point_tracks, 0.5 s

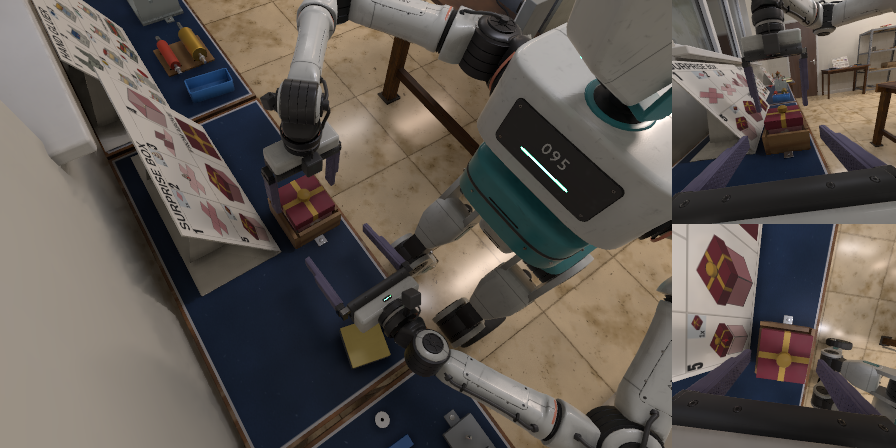R -68 -67 798, -5 44 89, 84 -47 28, 120. L 8 47 768, -55 -65 52, 83 -48 29, 128. Camera 806, 5 -44 -89
0: (301.4, 156.8, 0.691)
1: (273.6, 206.1, 0.778)
2: (330.7, 176.5, 0.818)
10: (375.1, 290.3, 0.705)
11: (368.5, 228.8, 0.789)
12: (307.9, 265.0, 0.746)

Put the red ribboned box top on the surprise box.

0: (302.6, 135.2, 0.644)
1: (271.0, 191.1, 0.731)
2: (335.0, 158.8, 0.773)
10: (382.9, 293.6, 0.674)
11: (375.2, 229.1, 0.758)
12: (312.3, 266.9, 0.715)
